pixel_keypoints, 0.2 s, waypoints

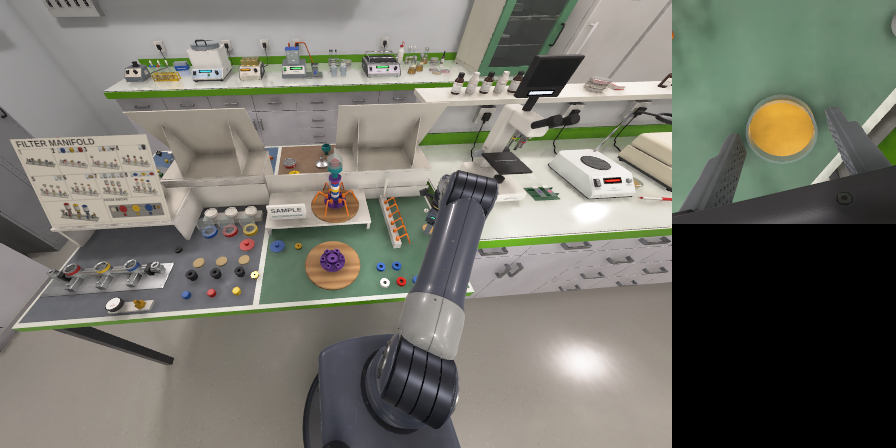R 402 13 959, 0 66 75, 59 -61 53, 68. Base. Head -6 49. Camera 751, 0 -66 -75

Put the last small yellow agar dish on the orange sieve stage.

R602473501589511505595495496
